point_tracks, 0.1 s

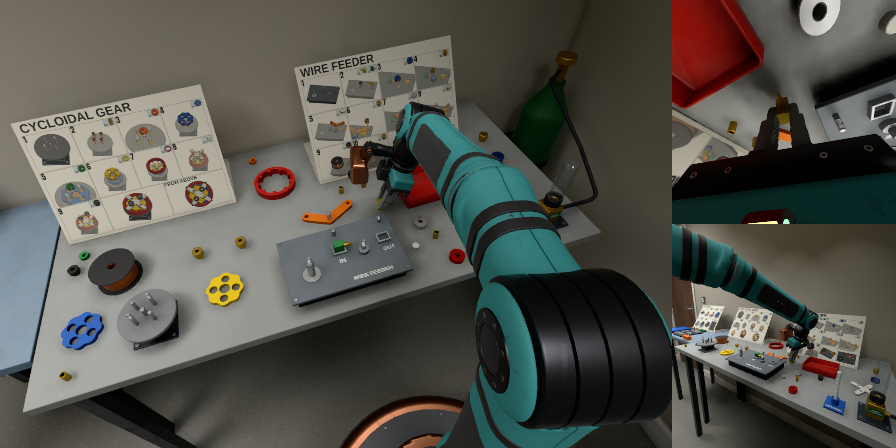R 115 -56 945, -25 64 73, 6 76 -65, 15. Camera 734, -6 -64 -76
0: (400.3, 163.5, 0.857)
1: (381.0, 195.1, 0.956)
2: (382.9, 205.4, 0.933)

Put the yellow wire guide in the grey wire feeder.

0: (399.9, 156.2, 0.823)
1: (384.8, 190.9, 0.921)
2: (383.5, 196.7, 0.909)
